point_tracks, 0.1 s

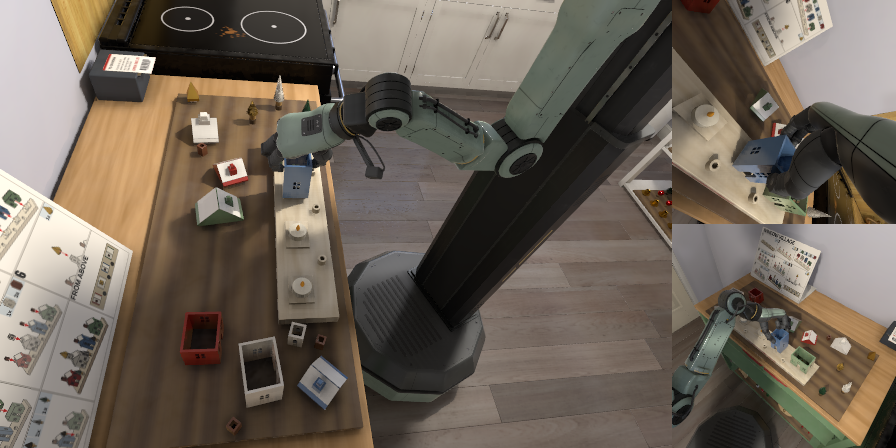R -80 -128 806, -18 18 97, -98 0 -18, 52, tips 20 20 149, 31 90 150, 9 90 150, -13 51 67. Base. Camera 695, 15 -61 -78
0: (301.7, 137.8, 0.690)
1: (313.2, 161.3, 0.813)
2: (278.2, 160.3, 0.800)
3: (0.020, 0.020, 0.149)
4: (0.031, 0.090, 0.150)
5: (0.009, 0.090, 0.150)
6: (-0.013, 0.051, 0.067)
base: (0.000, 0.000, 0.000)

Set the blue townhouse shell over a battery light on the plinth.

0: (301.6, 138.3, 0.692)
1: (309.4, 161.7, 0.813)
2: (281.9, 160.9, 0.803)
3: (0.020, 0.029, 0.147)
4: (0.030, 0.085, 0.149)
5: (0.008, 0.085, 0.149)
6: (-0.013, 0.051, 0.068)
